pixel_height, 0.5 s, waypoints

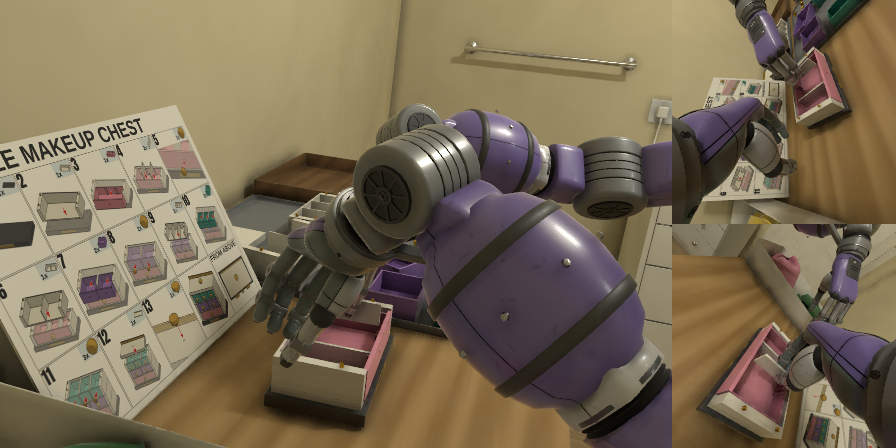R 42 339 726, -29 96 -1, -22 -7 -97, 0, tips 15 39 124, 23 53 125, 7 54 125, -10 44 56. L -17 298 550, -42 90 -6, 15 0 -99, 36, tips 15 -21 124, 21 -73 125, 4 -72 125, -13 -72 121. Base. Camera 426, 3 32 95, 100 -9 0

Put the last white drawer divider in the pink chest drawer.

R344304081500500500500t500509497i500495498m499496498r500499500 L289337128500500500501t500501500i500500500m500500500r500500500 B500500500
